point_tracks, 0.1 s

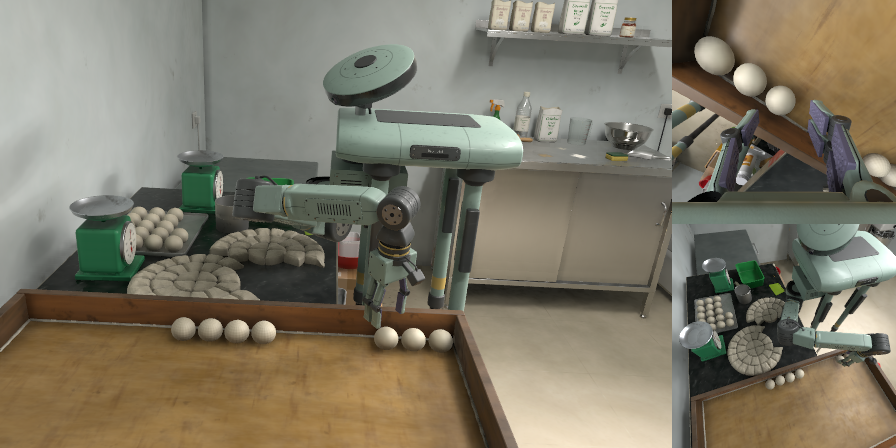R 108 185 1226, -5 88 47, -82 23 -52, 64. Base. Camera 717, 6 -93 -36
0: (391.4, 262.1, 1.169)
1: (400.9, 303.9, 1.248)
2: (370.3, 316.2, 1.204)
base: (0.000, 0.000, 0.000)

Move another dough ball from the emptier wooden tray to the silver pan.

0: (389.1, 276.9, 1.185)
1: (398.6, 317.2, 1.264)
2: (368.3, 329.8, 1.220)
